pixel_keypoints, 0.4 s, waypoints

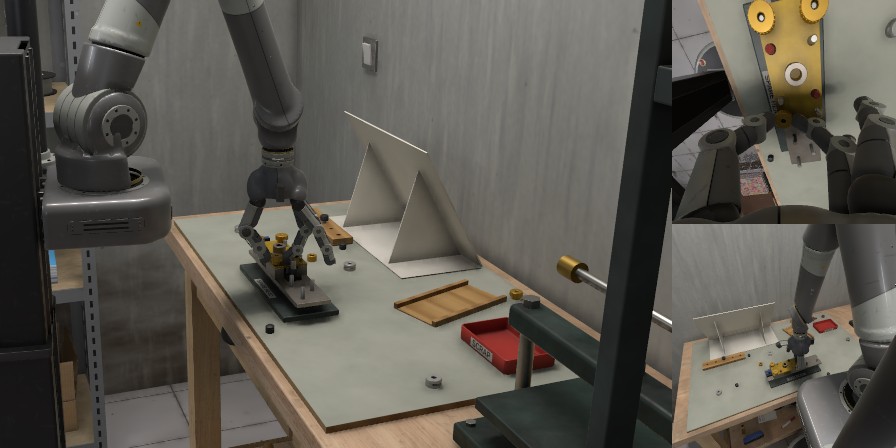R -113 54 1727, -3 95 33, 99 -2 15, 19, tips 0 -23 175, 30 99 175, 0 19 177, -30 98 175. Base. Camera 707, 3 -95 -32

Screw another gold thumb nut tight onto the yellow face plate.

R441450500432540501449540499t500502499i500498501m500497499r500496502 B500500500
